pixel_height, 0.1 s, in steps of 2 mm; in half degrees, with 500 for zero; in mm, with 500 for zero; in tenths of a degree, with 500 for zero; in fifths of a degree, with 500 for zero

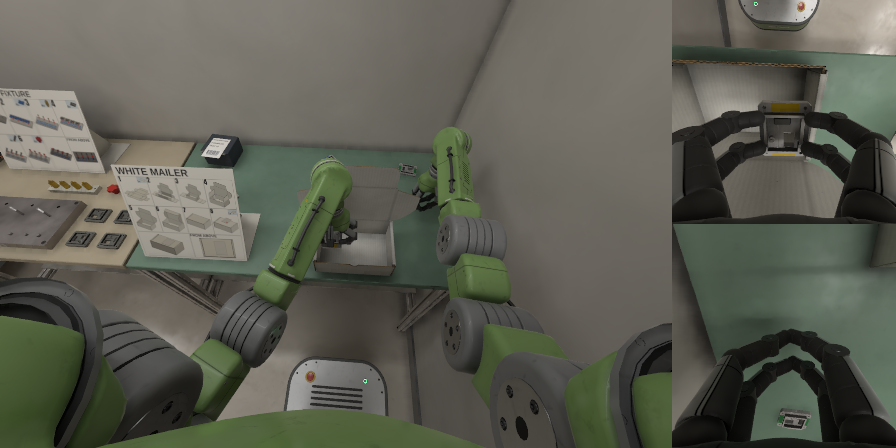R 302 672 532, 0 100 1, -100 0 6, 0, tips 19 1 143, 18 9 148, -18 10 149, -18 3 142. L -11 620 367, 0 100 6, -100 -1 5, 38, tips 19 27 130, 18 -27 130, -18 -27 130, -18 27 130. Base. Head 4 56. Camera 1598, 0 83 56, 100 0 0

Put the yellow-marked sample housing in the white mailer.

R423203463t500517489i500460472m500458471r500526481 L344237487499500499485t499492497i499512495m499512495r499489496 B500500500 E500500
